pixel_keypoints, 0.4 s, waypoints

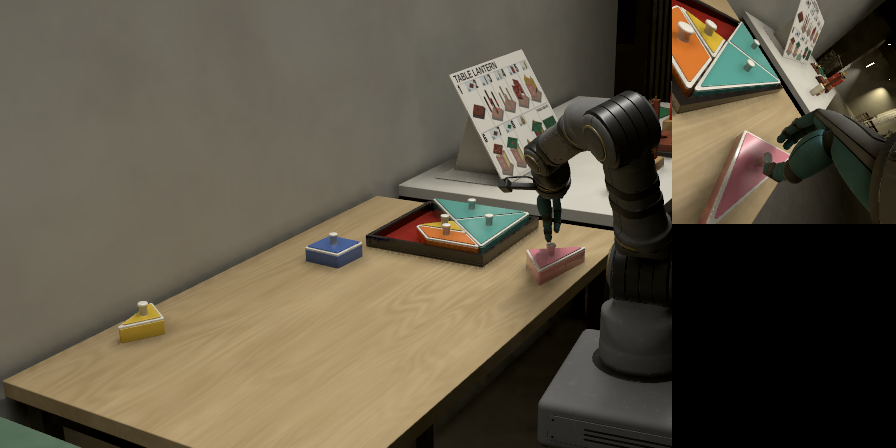R 399 13 1876, 10 93 36, 31 -37 87, 32, tips 13 17 105, 17 61 105, 3 61 105. Base. Camera 1497, -4 -95 -31

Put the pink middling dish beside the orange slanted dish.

R710442505710539506713524503t500500500i500499500m500500500 B500500500
